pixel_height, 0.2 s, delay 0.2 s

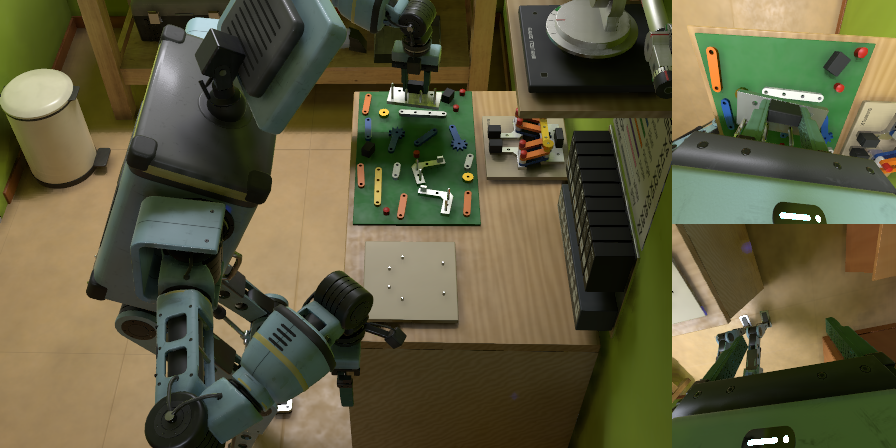R -46 1342 803, 0 100 0, -5 0 -100, 110. L 122 1465 1668, 0 100 1, 97 0 -23, 40. Base. Camera 1563, -4 76 64, 100 5 0

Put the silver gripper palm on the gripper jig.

R348369221 L421118100499535501490 B500500500
